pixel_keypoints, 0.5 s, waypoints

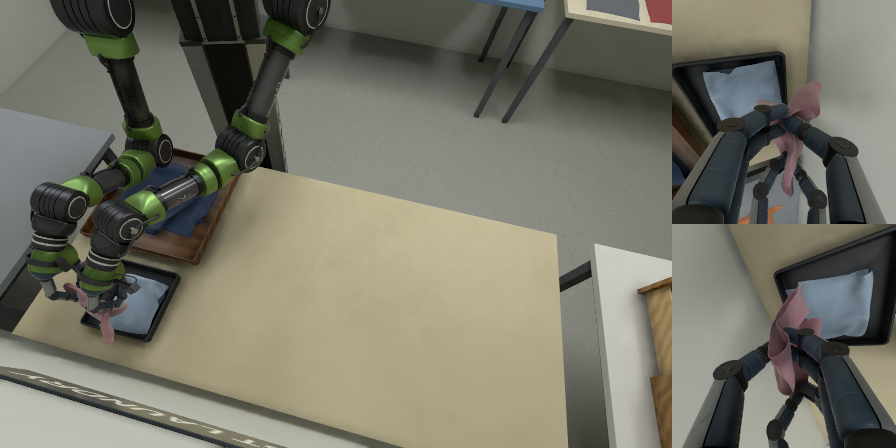R -622 167 837, -1 77 64, 44 -57 70, 0, tips 0 -8 146, 12 5 147, -12 6 148. L -534 186 828, -27 67 70, -36 60 -71, 0, tips 0 7 143, 12 -4 146, -12 -3 145. Base. Camera 1016, 3 -47 -88

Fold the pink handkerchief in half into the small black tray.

R221559510240618503248609504t500531481i500476487m500475486 L268581499273631493280621494t500477486i500520489m500519489 B500500500
